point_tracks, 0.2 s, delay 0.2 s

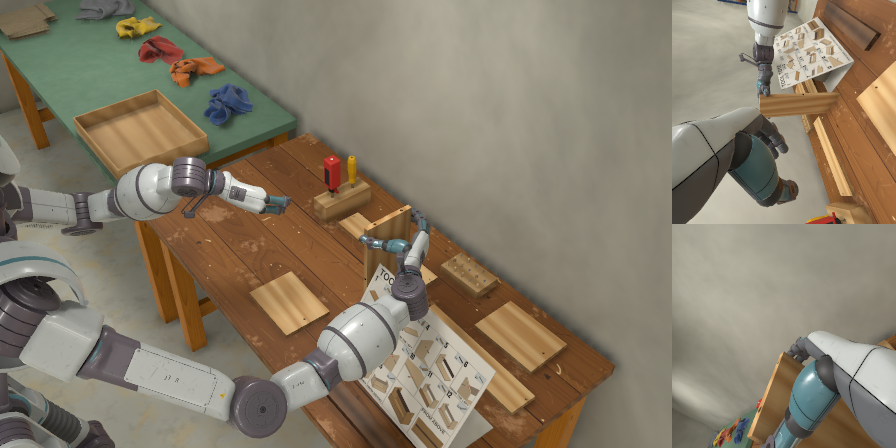R 139 6 1763, -58 -47 67, 82 -39 43, 119, tips 23 -25 145, 31 141 146, 6 141 150. L -176 -64 1842, 45 -1 89, -85 -31 43, 50, tips 21 -23 154, 30 -93 155, 6 -93 154. Base. Camera 1500, -1 -75 -66
0: (418.5, 248.2, 1.682)
1: (367.0, 236.0, 1.733)
2: (408.7, 215.2, 1.793)
3: (0.023, -0.025, 0.145)
4: (0.031, 0.141, 0.146)
5: (0.006, 0.141, 0.150)
10: (245.1, 198.9, 1.735)
11: (260.0, 195.8, 1.857)
12: (280.7, 203.5, 1.827)
13: (0.021, -0.023, 0.154)
14: (0.030, -0.093, 0.155)
15: (0.006, -0.093, 0.154)
base: (0.000, 0.000, 0.000)

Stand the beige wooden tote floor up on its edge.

0: (418.2, 248.7, 1.686)
1: (366.8, 236.5, 1.736)
2: (408.3, 216.0, 1.797)
3: (0.020, -0.008, 0.150)
4: (0.029, 0.136, 0.148)
5: (0.006, 0.130, 0.152)
10: (262.1, 235.2, 1.707)
11: (283.6, 220.8, 1.817)
12: (303.0, 231.1, 1.782)
13: (0.022, -0.023, 0.154)
